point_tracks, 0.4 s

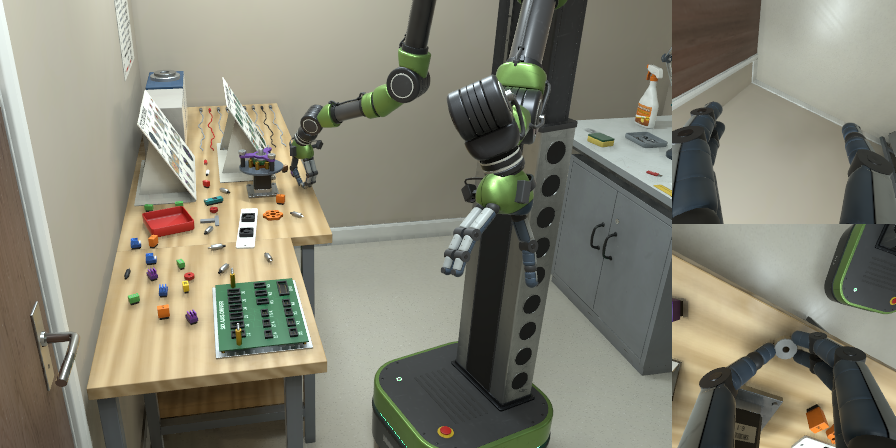R -108 -139 2199, 4 92 39, 70 26 -66, 17, tips 0 -17 145, 12 17 147, -12 17 146. L 228 69 951, -16 99 -3, 87 15 46, 126, tips 0 75 145, 12 -74 147, -12 -74 147. Base. Camera 1654, 1 -90 -43
0: (300.6, 146.6, 2.152)
1: (299.0, 180.1, 2.212)
2: (306.4, 182.5, 2.187)
3: (0.000, -0.017, 0.145)
4: (0.012, 0.017, 0.147)
5: (-0.012, 0.017, 0.146)
10: (505.4, 188.7, 0.955)
11: (530.1, 276.5, 0.985)
12: (452.9, 264.3, 0.917)
13: (0.000, 0.075, 0.145)
14: (0.012, -0.074, 0.147)
15: (-0.012, -0.074, 0.147)
base: (0.000, 0.000, 0.000)

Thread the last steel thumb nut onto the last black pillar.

0: (300.7, 143.1, 2.147)
1: (300.5, 177.2, 2.202)
2: (305.0, 178.6, 2.187)
3: (0.000, -0.009, 0.142)
4: (0.012, 0.008, 0.145)
5: (-0.012, 0.011, 0.144)
10: (505.6, 188.8, 0.955)
11: (530.2, 276.6, 0.985)
12: (453.1, 264.4, 0.917)
